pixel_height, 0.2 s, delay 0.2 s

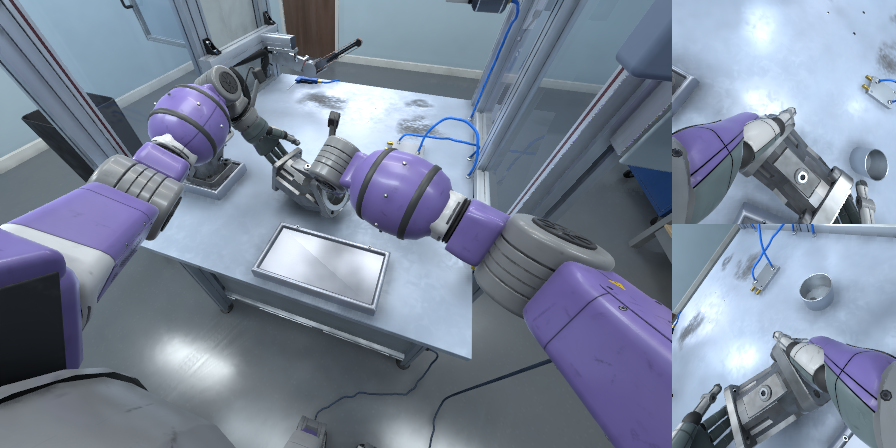R -54 400 492, -67 45 59, 70 64 31, 0, tips 65 96 80, 21 84 105, 5 84 111, -14 79 106. L -101 397 533, 75 51 -42, 17 -76 -62, 0, tips 66 -94 80, 21 -87 107, 5 -84 111, -13 -80 106. Camera 530, 0 77 64, 100 0 0

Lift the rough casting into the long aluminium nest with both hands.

R313170139501499500500t500500500i502493499m500500500r500500501 L297157146502500499500t498499499i502514496m499500500r500503499
